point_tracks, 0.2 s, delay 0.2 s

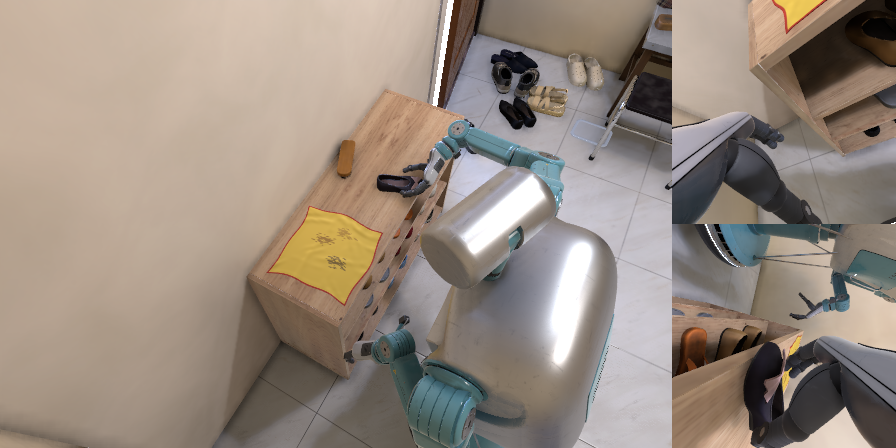R 226 -136 1481, -80 23 55, -11 85 -51, 79, tips 15 0 124, 21 94 126, 4 94 125. L 102 381 1299, 27 54 80, 94 2 -33, 96, tips 15 12 123, 21 -106 124, 4 -106 125. Camera 1853, -7 -52 -85
0: (439.6, 169.8, 1.415)
1: (405.5, 168.6, 1.507)
2: (404.6, 193.4, 1.456)
3: (0.015, 0.000, 0.124)
4: (0.021, 0.094, 0.126)
5: (0.004, 0.094, 0.125)
10: (361.8, 344.2, 1.203)
11: (391.4, 360.4, 1.280)
12: (351.5, 355.8, 1.318)
13: (0.015, 0.012, 0.123)
14: (0.021, -0.106, 0.124)
15: (0.004, -0.106, 0.125)

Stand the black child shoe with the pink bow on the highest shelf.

0: (437.3, 172.1, 1.426)
1: (403.5, 171.8, 1.515)
2: (402.7, 194.5, 1.468)
3: (0.015, 0.003, 0.124)
4: (0.021, 0.091, 0.126)
5: (0.004, 0.091, 0.125)
10: (361.8, 344.1, 1.203)
11: (391.4, 360.5, 1.280)
12: (351.5, 355.8, 1.318)
